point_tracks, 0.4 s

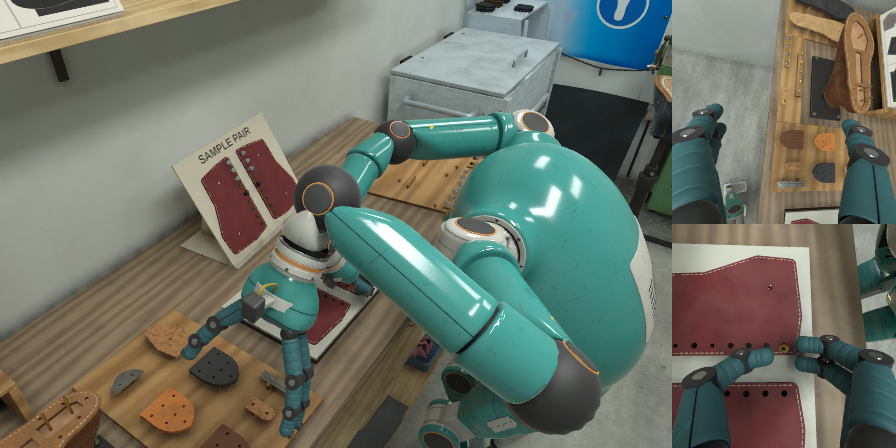R 40 132 1097, 32 43 84, 85 26 -45, 20, tips 0 -19 129, 12 19 130, -12 18 131. L -108 182 572, -42 89 16, -84 -45 31, 126, tips 0 75 145, 12 -74 147, -12 -74 147. Base. Camera 1611, 0 -81 -58
0: (335.8, 263.5, 0.996)
1: (345.3, 280.5, 1.106)
2: (361.3, 286.2, 1.088)
3: (0.000, -0.019, 0.129)
4: (0.012, 0.019, 0.130)
5: (-0.012, 0.018, 0.131)
10: (282.8, 290.7, 0.553)
11: (192.4, 348.1, 0.595)
12: (292.1, 418.5, 0.550)
13: (0.000, 0.075, 0.145)
14: (0.012, -0.074, 0.147)
15: (-0.012, -0.074, 0.147)
base: (0.000, 0.000, 0.000)

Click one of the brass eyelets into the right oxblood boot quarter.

0: (333.8, 266.0, 1.001)
1: (346.0, 283.1, 1.109)
2: (361.2, 284.2, 1.095)
3: (0.000, -0.017, 0.128)
4: (0.012, 0.017, 0.129)
5: (-0.012, 0.016, 0.130)
